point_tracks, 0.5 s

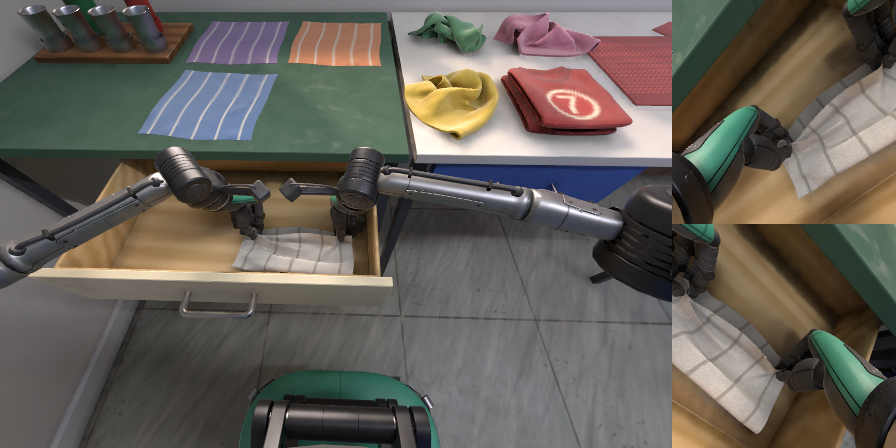R 9 24 560, -1 78 62, -11 -62 78, 0, tips 14 43 124, 19 51 126, 4 46 125, -13 47 122, -28 49 110. L -179 21 565, 0 78 63, -20 61 -76, 0, tips 16 -43 123, 21 -56 125, 4 -56 125, -13 -50 121, -27 -53 109. Base. Camera 1151, -1 -52 -85
0: (340.3, 185.5, 0.485)
1: (339.7, 237.2, 0.553)
2: (338.6, 231.1, 0.568)
3: (0.014, 0.043, 0.124)
4: (0.019, 0.051, 0.126)
5: (0.004, 0.046, 0.125)
6: (-0.013, 0.047, 0.122)
7: (-0.028, 0.049, 0.110)
10: (240.3, 184.5, 0.490)
11: (250.6, 235.7, 0.558)
12: (254.6, 229.8, 0.573)
13: (0.016, -0.043, 0.123)
14: (0.021, -0.056, 0.125)
15: (0.004, -0.056, 0.125)
16: (-0.013, -0.050, 0.121)
17: (-0.027, -0.053, 0.109)
base: (0.000, 0.000, 0.000)

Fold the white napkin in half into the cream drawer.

0: (339.8, 184.7, 0.488)
1: (339.3, 236.2, 0.555)
2: (338.2, 230.2, 0.570)
3: (0.016, 0.048, 0.122)
4: (0.020, 0.049, 0.124)
5: (0.004, 0.051, 0.125)
6: (-0.013, 0.051, 0.122)
7: (-0.028, 0.055, 0.109)
10: (240.7, 183.6, 0.493)
11: (250.9, 234.6, 0.561)
12: (254.9, 228.7, 0.576)
13: (0.016, -0.042, 0.122)
14: (0.020, -0.056, 0.124)
15: (0.004, -0.059, 0.125)
16: (-0.012, -0.056, 0.121)
17: (-0.028, -0.059, 0.109)
